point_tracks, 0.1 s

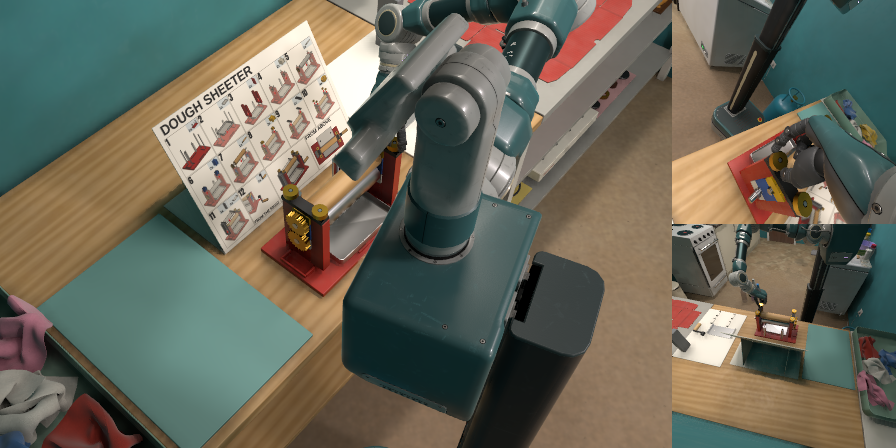R 113 -159 1406, 0 61 80, -18 78 -60, 4, tips 0 33 124, 30 58 125, 6 44 69, -10 42 61, -22 41 55. Base. Camera 1220, 0 -60 -80
0: (397.4, 94.4, 1.310)
1: (394.2, 136.4, 1.413)
2: (392.5, 145.1, 1.399)
3: (0.000, 0.033, 0.124)
4: (0.030, 0.058, 0.125)
5: (0.006, 0.044, 0.069)
6: (-0.010, 0.042, 0.061)
7: (-0.022, 0.041, 0.055)
base: (0.000, 0.000, 0.000)

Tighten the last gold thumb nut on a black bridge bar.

0: (397.4, 94.4, 1.310)
1: (394.0, 137.0, 1.411)
2: (392.6, 144.4, 1.400)
3: (0.009, 0.038, 0.124)
4: (0.026, 0.051, 0.123)
7: (-0.021, 0.041, 0.055)
